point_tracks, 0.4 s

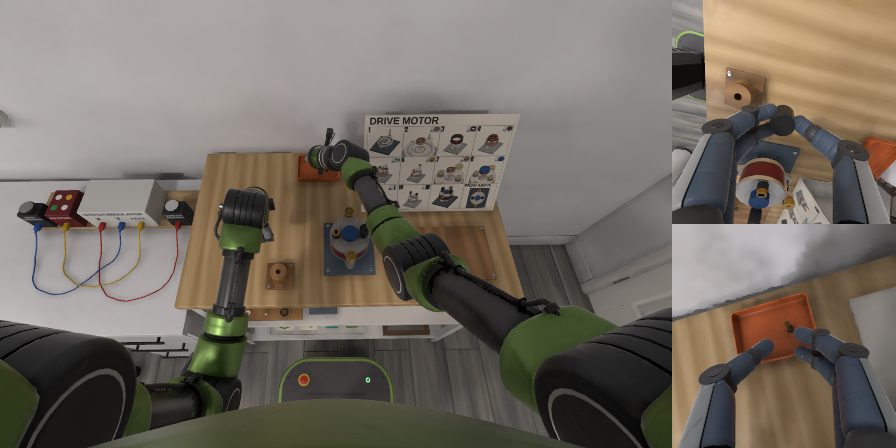R -38 -193 1018, -1 -8 100, 99 16 2, 22, tips 0 -20 146, 12 19 147, -12 19 147. L -185 15 845, 0 46 89, -18 -87 46, 16, tips 0 17 144, 12 -15 146, -12 -16 146. Base. Head 0 62. Camera 1755, 0 -47 -88
0: (321.9, 157.3, 0.899)
1: (316.6, 160.8, 1.018)
2: (329.5, 163.0, 1.019)
3: (0.000, -0.020, 0.146)
4: (0.012, 0.019, 0.147)
5: (-0.012, 0.019, 0.147)
10: (254.4, 205.1, 0.738)
11: (263.9, 222.6, 0.853)
12: (265.0, 234.7, 0.837)
13: (0.000, 0.017, 0.144)
14: (0.012, -0.015, 0.146)
15: (-0.012, -0.016, 0.146)
base: (0.000, 0.000, 0.000)
head: (-0.001, 1.082)

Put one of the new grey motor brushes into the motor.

0: (326.9, 156.8, 0.807)
1: (320.7, 167.1, 0.927)
2: (334.9, 169.7, 0.926)
4: (0.012, 0.020, 0.147)
10: (254.5, 205.1, 0.738)
11: (264.1, 225.1, 0.849)
12: (264.8, 232.1, 0.840)
13: (0.000, -0.009, 0.132)
14: (0.012, 0.010, 0.133)
15: (-0.012, 0.010, 0.133)
